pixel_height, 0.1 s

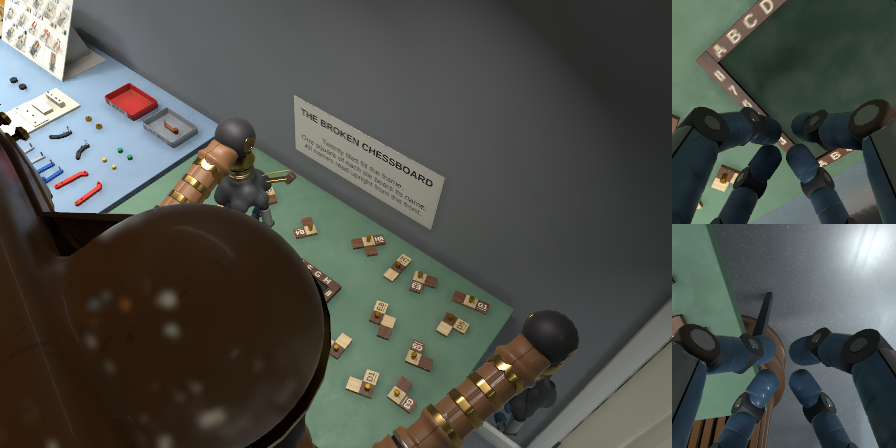R 349 1006 389, 0 100 0, -10 0 -99, 23, tips 0 -23 178, 20 0 177, 0 20 177, -20 0 177. L -183 1005 830, 0 100 0, 84 0 -54, 19, tips 0 22 177, 16 0 176, 0 -17 176, -16 0 176. Base. Camera 1202, 2 77 64, 100 -3 0

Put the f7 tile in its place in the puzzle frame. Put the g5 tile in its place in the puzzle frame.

R498405197500500500502t500500501i503500501m500503501r497500501 L247224197500500500501t500498499i498500499m500502499r502500499 B500500500
